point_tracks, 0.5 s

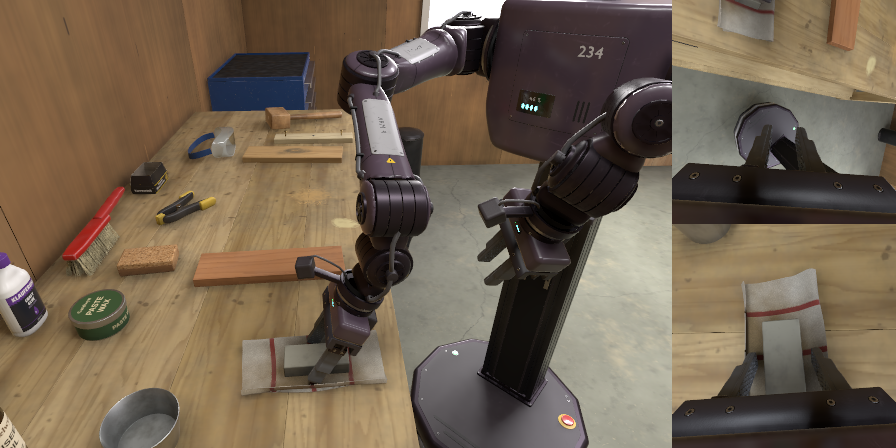R -31 205 661, -45 78 43, -7 -52 85, 66. L 228 63 624, -23 54 81, -7 -84 54, 28. Camera 539, -1 -85 -52
0: (351.4, 300.5, 0.609)
1: (316.2, 377.0, 0.625)
2: (314.2, 333.9, 0.698)
10: (540.2, 222.0, 0.527)
11: (485.4, 251.8, 0.637)
12: (494.2, 281.1, 0.611)

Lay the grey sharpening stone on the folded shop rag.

0: (354.8, 264.5, 0.579)
1: (317.6, 345.8, 0.595)
2: (315.4, 304.2, 0.668)
10: (540.1, 221.9, 0.527)
11: (485.5, 251.7, 0.637)
12: (494.3, 281.0, 0.611)
